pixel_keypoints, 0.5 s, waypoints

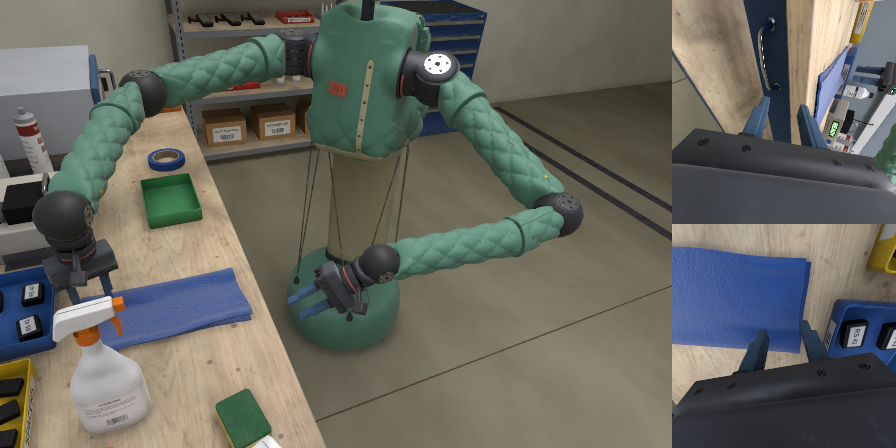R -480 152 898, -7 80 60, -76 35 -55, 44. L -84 188 1022, -87 48 13, -48 -74 -46, 40. Camera 913, 6 -80 -60

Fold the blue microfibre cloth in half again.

R244548507278610500242622513 L512623556463648518470669529
